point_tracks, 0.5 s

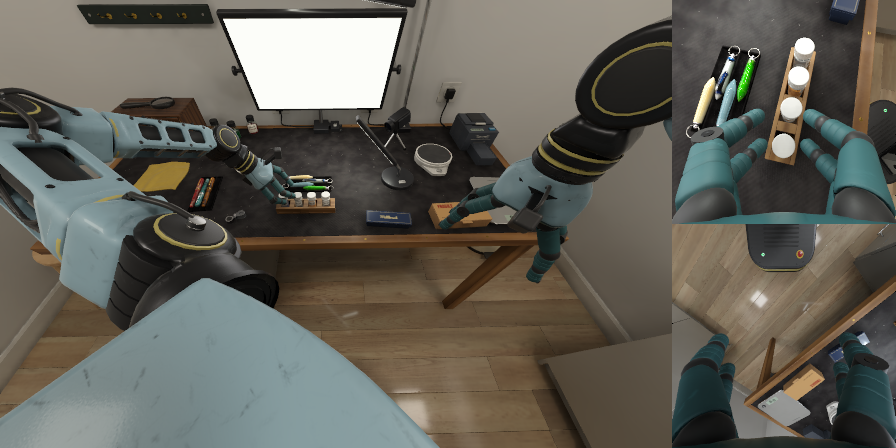R 238 23 341, 0 62 78, -72 -54 43, 112, tips 19 -66 131, 19 66 131, -19 66 131, -19 -66 131. L -153 -99 690, 54 41 73, 23 77 -60, 39, tips 19 28 131, 19 -28 131, -19 -27 130, -19 27 130. Camera 558, 0 -62 -79
0: (550.8, 176.1, 0.247)
1: (539.5, 264.7, 0.313)
2: (450.5, 215.1, 0.370)
3: (0.019, -0.066, 0.131)
4: (0.019, 0.066, 0.131)
5: (-0.019, 0.066, 0.131)
6: (-0.019, -0.066, 0.131)
10: (253.8, 167.9, 0.602)
11: (286.3, 197.6, 0.673)
12: (284.3, 184.5, 0.708)
13: (0.019, 0.028, 0.131)
14: (0.019, -0.028, 0.131)
15: (-0.019, -0.027, 0.130)
16: (-0.019, 0.027, 0.130)

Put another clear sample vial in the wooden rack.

0: (550.9, 176.1, 0.247)
1: (539.4, 264.7, 0.313)
2: (450.5, 215.0, 0.370)
10: (242.0, 148.8, 0.524)
11: (280.6, 188.8, 0.585)
12: (277.8, 167.0, 0.640)
13: (0.019, 0.048, 0.131)
14: (0.019, -0.048, 0.131)
15: (-0.019, -0.048, 0.131)
16: (-0.019, 0.048, 0.131)
